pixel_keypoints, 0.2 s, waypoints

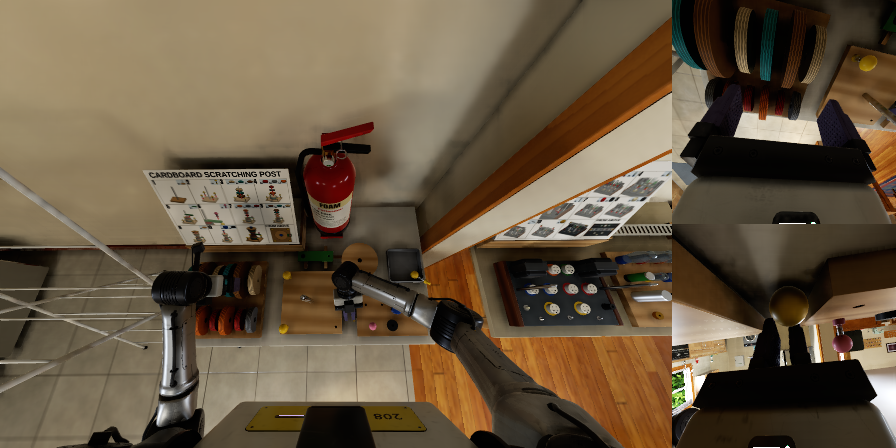R 47 323 804, 8 90 43, 99 -11 3, 14. L -347 180 664, -1 23 97, 100 -1 1, 94. Base. Head 0 69. Camera 873, 0 -36 -93

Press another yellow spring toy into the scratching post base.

R509594501508632502515632501 L358591500 B500500500
